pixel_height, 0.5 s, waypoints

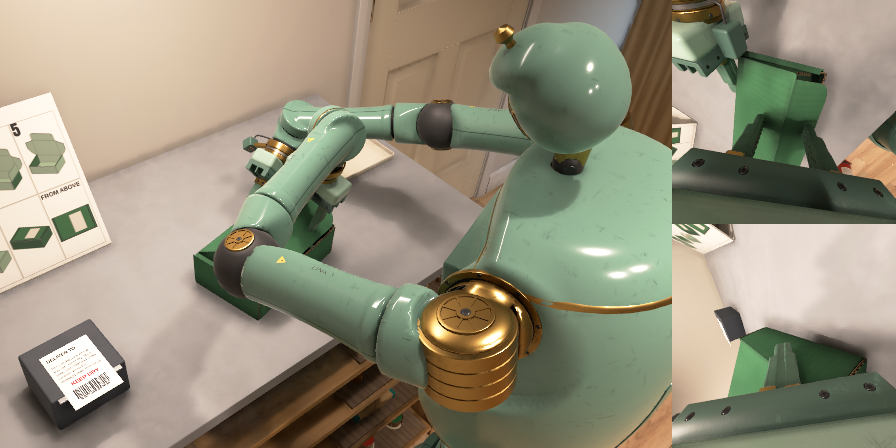R -101 896 1006, -43 60 -67, 32 80 51, 0. L 4 812 921, -23 96 15, 79 28 -54, 53. Base. Camera 954, 6 67 74, 100 -8 0

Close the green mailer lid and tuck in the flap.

R246213058500500500501 L302223121519500527492 B500500500
